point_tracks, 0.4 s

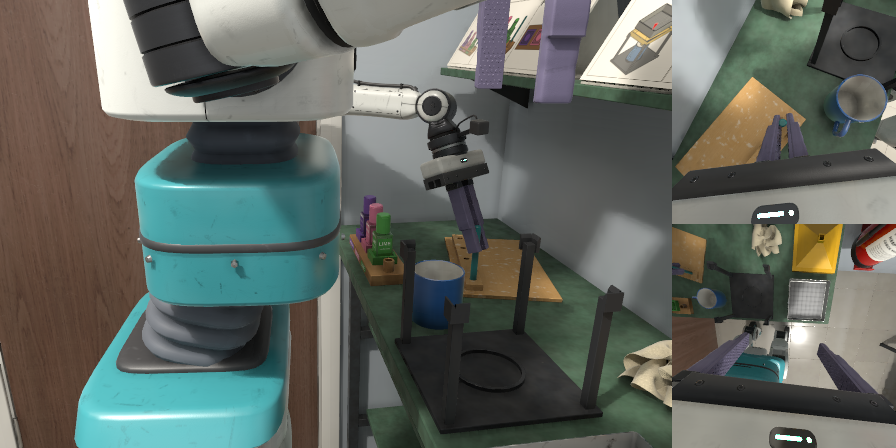R 149 -119 443, -1 95 32, 6 32 -95, 128. L 254 37 964, 28 96 -1, -76 21 -62, 11. Base. Camera 427, 1 -95 -32
0: (533.6, -85.3, 0.405)
1: (486.5, 74.1, 0.513)
2: (556.2, 85.5, 0.373)
10: (457.3, 179.7, 0.966)
11: (470.9, 245.8, 0.954)
12: (481.1, 241.8, 0.973)
base: (0.000, 0.000, 0.000)

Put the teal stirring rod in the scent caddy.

10: (457.5, 176.5, 0.964)
11: (473.0, 242.0, 0.956)
12: (479.6, 239.4, 0.968)
